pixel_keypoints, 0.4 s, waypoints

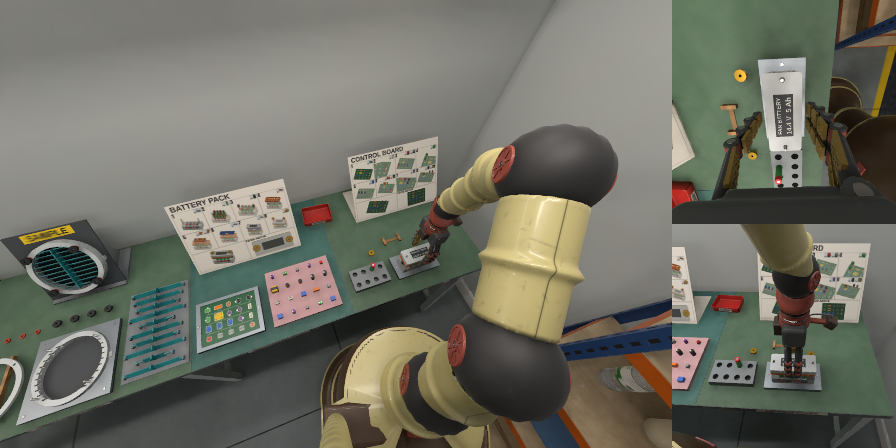R 323 103 932, 0 56 83, 32 79 -53, 72. Base. Camera 941, 0 -56 -83

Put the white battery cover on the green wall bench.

R592516505577525505588555505 B500500500
